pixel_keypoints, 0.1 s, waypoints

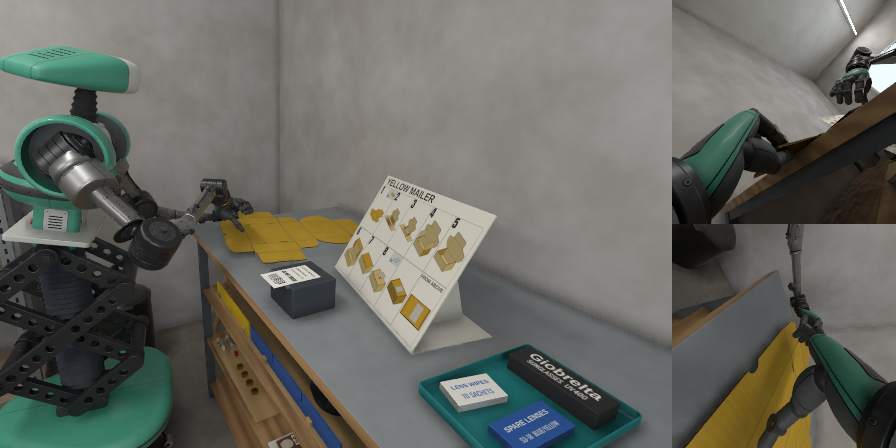R -353 8 1351, 44 71 55, -56 -26 79, 96, tips 15 -36 106, 21 129 107, 4 131 108, -13 131 105, -30 124 85. L -373 -39 1574, 75 40 -52, -20 89 41, 0, tips 15 -41 124, 19 -53 125, 5 -54 125, -12 -53 121, -28 -50 109. Base. Camera 1224, 4 -96 -29

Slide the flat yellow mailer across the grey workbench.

R379464500t501500500i500500500m500500500r500500500l500500499 L391468500409488500409481500t504471486i500517492m499508496r500504498l500499500 B500500500
